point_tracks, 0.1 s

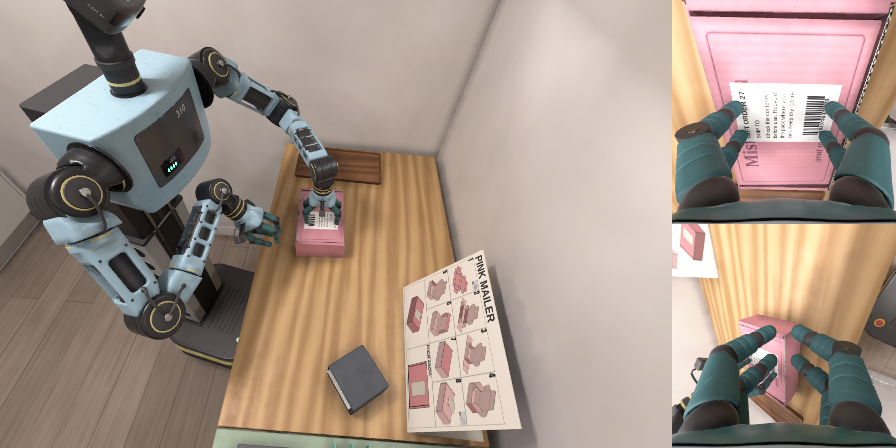R -186 37 951, 53 52 67, -85 32 42, 15, tips 18 -15 131, 19 16 131, -19 15 131, -19 -16 131. L -48 -24 1102, -5 61 79, -100 -3 -4, 85, tips 19 50 131, 19 -50 131, -19 -51 131, -19 50 131. Base. Camera 950, 6 -61 -79
0: (242.3, 213.6, 0.871)
1: (276.3, 233.8, 0.944)
2: (267.3, 237.4, 0.959)
3: (0.018, -0.015, 0.131)
4: (0.019, 0.016, 0.131)
5: (-0.019, 0.015, 0.131)
6: (-0.019, -0.016, 0.131)
10: (321.6, 191.8, 1.007)
11: (305.6, 215.4, 1.100)
12: (336.2, 216.4, 1.104)
13: (0.019, 0.050, 0.131)
14: (0.019, -0.050, 0.131)
15: (-0.019, -0.051, 0.131)
16: (-0.019, 0.050, 0.131)
base: (0.000, 0.000, 0.000)

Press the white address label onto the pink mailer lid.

0: (242.6, 213.7, 0.871)
1: (276.5, 233.9, 0.944)
2: (267.6, 237.4, 0.959)
4: (0.019, 0.015, 0.131)
6: (-0.019, -0.015, 0.130)
10: (321.8, 192.9, 1.011)
11: (305.8, 216.2, 1.103)
12: (335.3, 217.5, 1.108)
13: (0.019, 0.051, 0.131)
14: (0.019, -0.048, 0.131)
15: (-0.019, -0.045, 0.132)
